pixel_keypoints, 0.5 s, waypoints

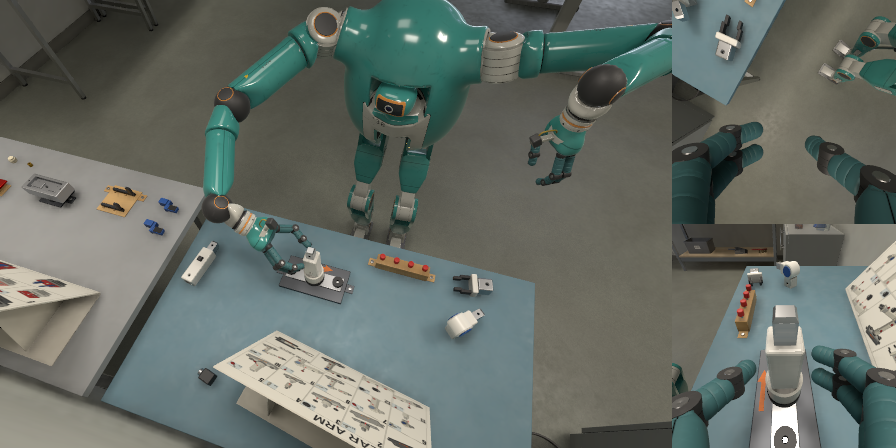R -88 79 924, 81 50 30, -29 79 -54, 51, tips 0 -35 146, 12 33 146, -12 33 146. L 479 -128 852, 1 51 86, -23 -83 50, 38, tips 0 28 145, 12 -27 147, -12 -27 146. Base. Camera 967, -1 -52 -85

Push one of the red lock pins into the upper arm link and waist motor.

R431479406465509456471535421t500500500i500500500m500500500 L728362500696406498706430502t500500500i500500500m500499500
